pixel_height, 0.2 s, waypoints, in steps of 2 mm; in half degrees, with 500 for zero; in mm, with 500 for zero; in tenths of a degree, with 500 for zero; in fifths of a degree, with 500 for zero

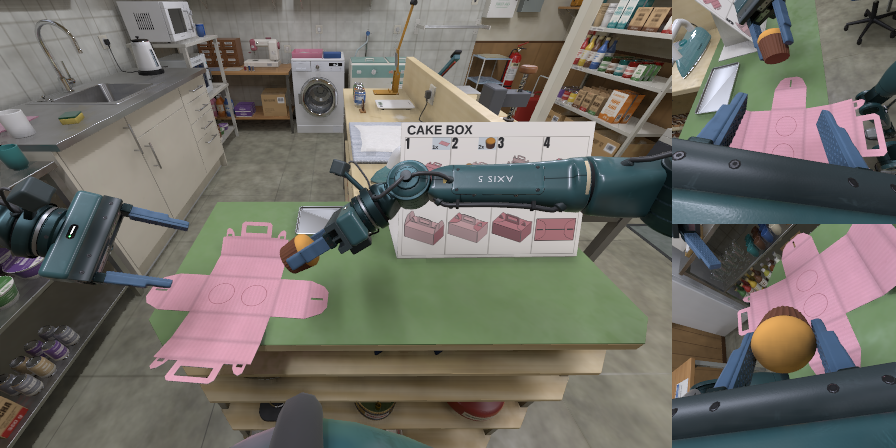R -59 329 321, -82 55 -15, 12 43 90, 58. L -241 284 279, 86 47 19, -7 48 -87, 76. Base. Head -6 39. Camera 1345, 0 64 77, 100 0 0

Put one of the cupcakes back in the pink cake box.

R295254505504499482497 L142258530489492512500 B500500500
